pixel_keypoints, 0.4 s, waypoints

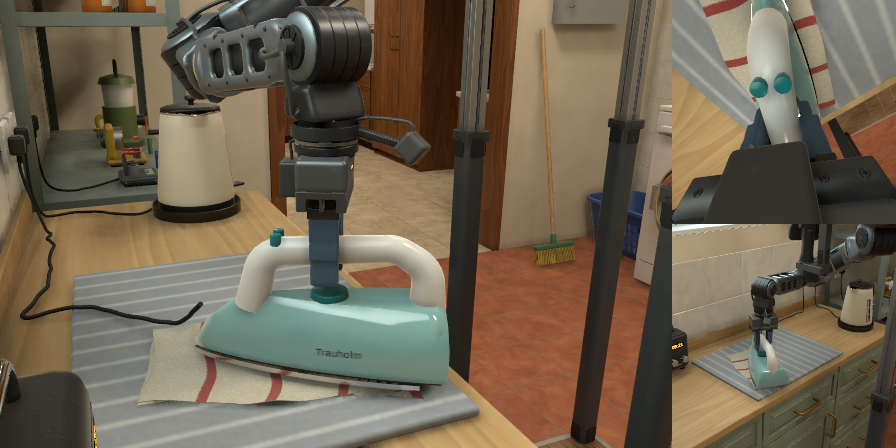R -9 44 652, 0 95 31, 10 -31 95, 34. Camera 370, 0 -95 -30

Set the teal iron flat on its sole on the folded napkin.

R490394497490568523492557473
